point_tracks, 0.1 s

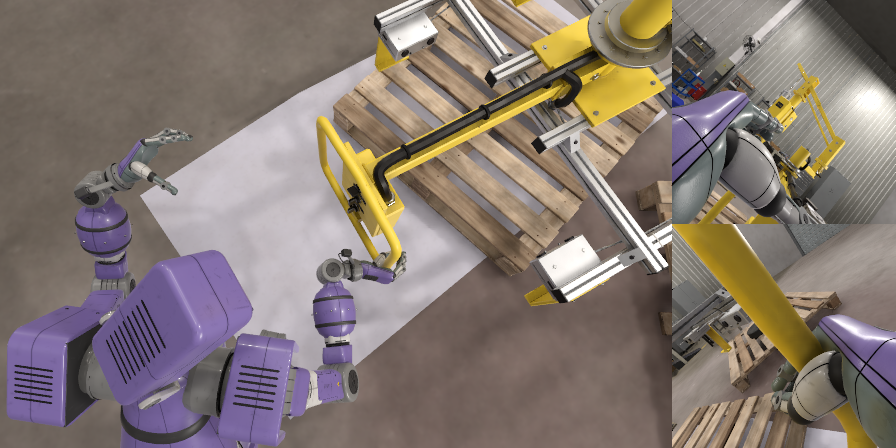R 189 88 1195, 66 -56 50, 72 67 -18, 0, tips 15 42 122, 21 54 124, 4 55 124, -12 53 122. L -345 -131 876, 96 25 -12, -23 96 14, 96, tips 15 12 123, 21 -106 124, 4 -106 125, -13 -107 122. Camera 1781, 0 -26 -97
0: (374.3, 278.4, 1.135)
1: (396.3, 250.5, 1.197)
2: (401.3, 255.1, 1.194)
3: (0.015, 0.042, 0.122)
4: (0.021, 0.054, 0.124)
5: (0.004, 0.055, 0.124)
6: (-0.012, 0.053, 0.122)
10: (126.6, 150.5, 0.891)
11: (171.4, 189.0, 0.884)
12: (180.9, 136.5, 0.868)
13: (0.015, 0.012, 0.123)
14: (0.021, -0.106, 0.124)
15: (0.004, -0.106, 0.125)
16: (-0.013, -0.107, 0.122)

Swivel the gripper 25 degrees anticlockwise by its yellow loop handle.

0: (385.0, 288.4, 1.127)
1: (405.6, 259.1, 1.190)
2: (412.3, 265.2, 1.186)
3: (0.015, 0.036, 0.125)
4: (0.021, 0.057, 0.125)
5: (0.004, 0.058, 0.125)
6: (-0.012, 0.058, 0.122)
10: (126.7, 150.5, 0.891)
11: (171.6, 189.0, 0.884)
12: (181.0, 136.5, 0.868)
